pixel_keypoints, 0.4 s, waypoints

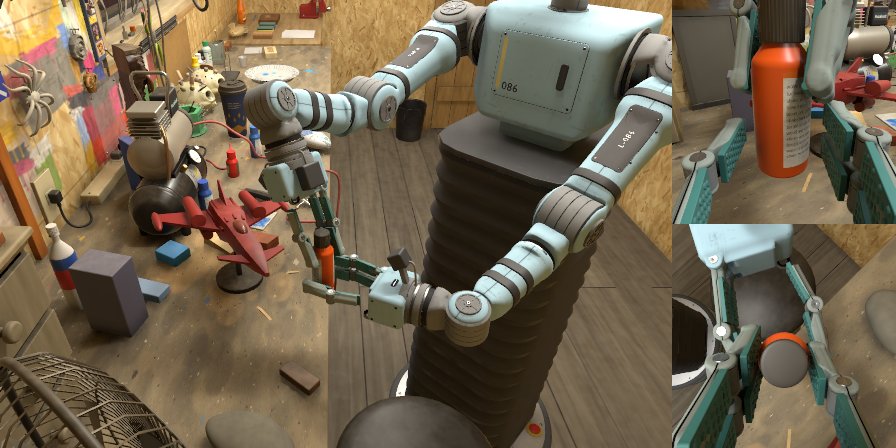R -24 41 756, 31 93 21, -70 37 -61, 33. L -20 83 780, -89 -22 40, 45 -46 76, 56. Camera 687, 1 -83 -56

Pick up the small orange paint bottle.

R459429500489533487479541513 L554605502495556502473595502
